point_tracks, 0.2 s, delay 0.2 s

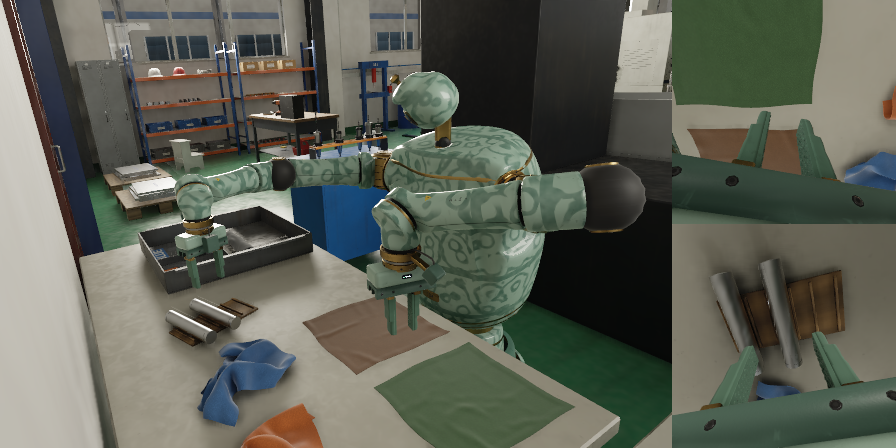R -309 129 1072, 7 95 32, 63 -29 72, 59. L 120 181 799, 7 94 33, -95 16 -25, 30. Base. Camera 570, -7 -94 -32
0: (199.3, 229.8, 1.034)
1: (193.4, 282.7, 1.044)
2: (220.7, 270.4, 1.101)
10: (399.8, 262.7, 0.760)
11: (388.6, 326.4, 0.792)
12: (413.8, 320.5, 0.805)
base: (0.000, 0.000, 0.000)

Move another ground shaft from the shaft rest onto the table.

0: (200.0, 236.9, 1.039)
1: (195.1, 289.0, 1.050)
2: (220.5, 277.2, 1.104)
10: (399.7, 262.9, 0.759)
11: (388.6, 326.6, 0.792)
12: (413.7, 320.7, 0.805)
